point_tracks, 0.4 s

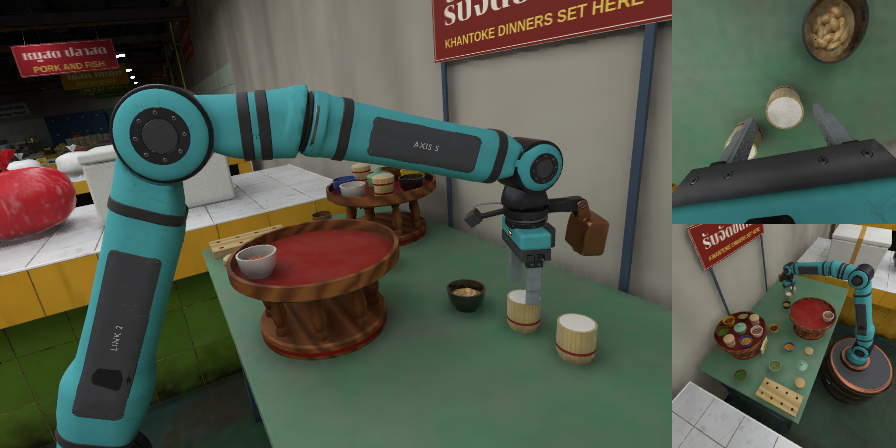R 341 112 728, 13 94 32, 10 -33 94, 78. Base. Camera 465, -13 -94 -31
0: (523.9, 222.6, 0.690)
1: (532.5, 298.3, 0.682)
2: (514.2, 272.6, 0.774)
base: (0.000, 0.000, 0.000)

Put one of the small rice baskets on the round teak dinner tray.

0: (523.3, 243.2, 0.704)
1: (531.5, 317.7, 0.695)
2: (513.6, 290.4, 0.787)
